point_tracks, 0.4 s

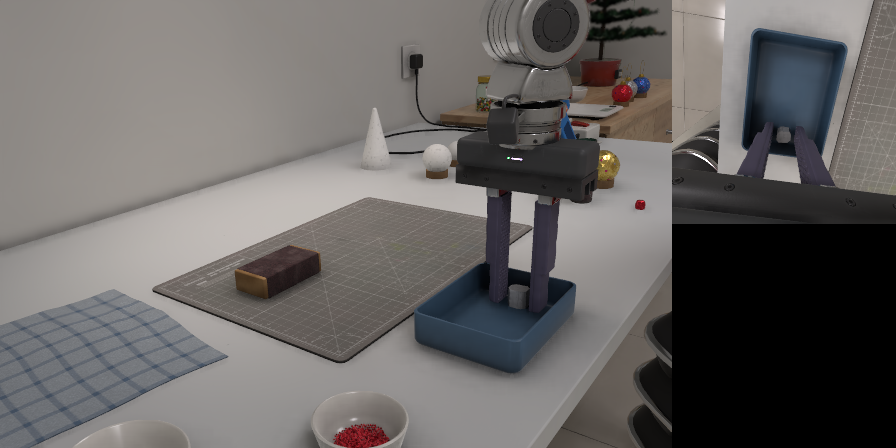R 194 74 671, 5 94 32, -78 -17 60, 33. Camera 314, -5 -95 -32
0: (522.7, 183.5, 0.632)
1: (541.3, 298.2, 0.655)
2: (493.9, 286.6, 0.687)

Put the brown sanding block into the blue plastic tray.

0: (520.9, 144.7, 0.620)
1: (559.3, 267.0, 0.632)
2: (474.7, 249.2, 0.687)
